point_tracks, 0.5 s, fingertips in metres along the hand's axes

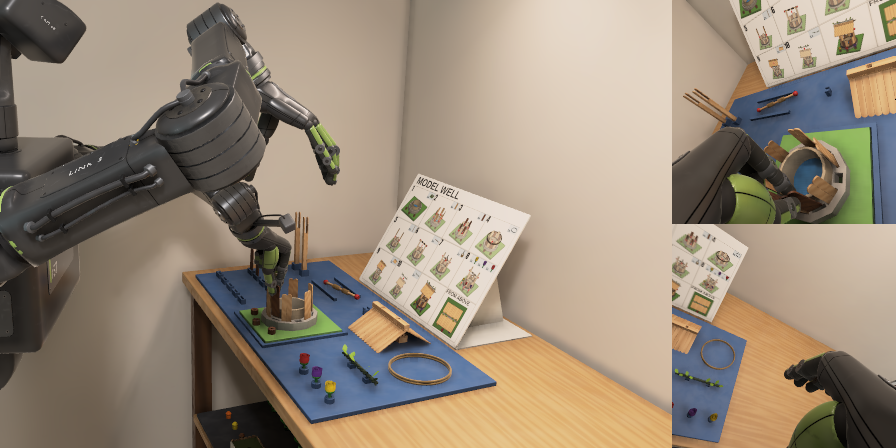R -69 -73 1052, -4 96 26, 99 0 16, 96, tips 15 -12 123, 21 106 124, 4 106 125, -13 107 122, -28 104 102. L -120 125 1418, -2 95 30, -49 25 -83, 0, tips 15 -39 125, 17 -52 126, 6 -44 66, -10 -42 59, -22 -40 53. Base. Camera 601, 4 -96 -26
0: (290.3, 90.4, 1.020)
1: (248.4, 172.5, 1.043)
2: (327.2, 173.6, 1.061)
3 thumb: (0.015, -0.012, 0.123)
4 index: (0.021, 0.106, 0.124)
5 middle: (0.004, 0.106, 0.125)
6 ring: (-0.013, 0.107, 0.122)
7 little: (-0.028, 0.104, 0.102)
10: (273.7, 228.4, 1.382)
11: (271.4, 287.7, 1.409)
12: (277.1, 284.4, 1.426)
13 thumb: (0.015, -0.039, 0.125)
14 index: (0.017, -0.052, 0.126)
15 middle: (0.006, -0.044, 0.066)
16 ring: (-0.010, -0.042, 0.059)
17 little: (-0.022, -0.040, 0.053)
base: (0.000, 0.000, 0.000)

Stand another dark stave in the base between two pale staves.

0: (290.3, 90.4, 1.021)
1: (248.4, 172.5, 1.043)
2: (327.1, 173.5, 1.061)
10: (273.8, 232.2, 1.383)
11: (271.6, 291.4, 1.410)
12: (277.3, 288.1, 1.427)
13 thumb: (0.016, -0.045, 0.123)
14 index: (0.017, -0.044, 0.123)
15 middle: (0.006, -0.044, 0.067)
16 ring: (-0.010, -0.041, 0.059)
17 little: (-0.021, -0.041, 0.053)
